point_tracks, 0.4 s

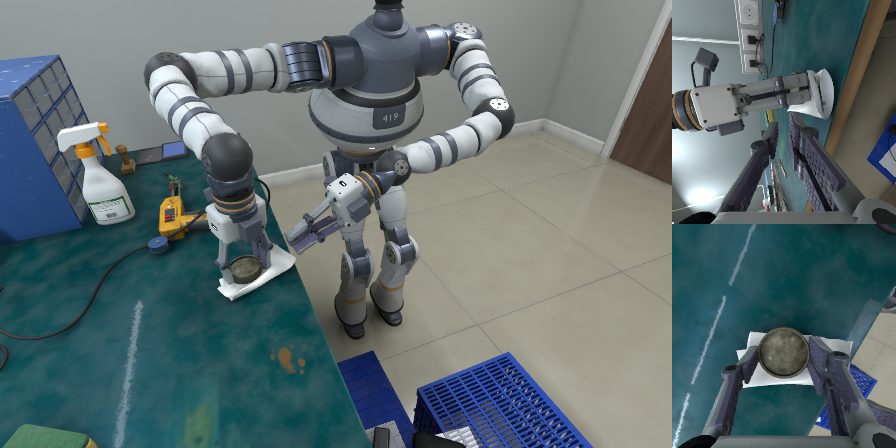R -168 76 677, -6 75 66, 71 -43 55, 60. L -70 24 663, -79 57 -21, 30 66 69, 14. Camera 480, -4 -81 -59
0: (236.5, 214.8, 0.597)
1: (225.2, 275.2, 0.655)
2: (262.0, 253.8, 0.699)
10: (348.1, 199.3, 0.688)
11: (299.6, 242.2, 0.675)
12: (292.6, 230.2, 0.652)

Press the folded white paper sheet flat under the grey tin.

0: (236.9, 215.4, 0.598)
1: (227.8, 274.2, 0.658)
2: (260.1, 255.2, 0.697)
10: (344.3, 195.8, 0.703)
11: (298.0, 238.9, 0.688)
12: (291.0, 227.3, 0.664)
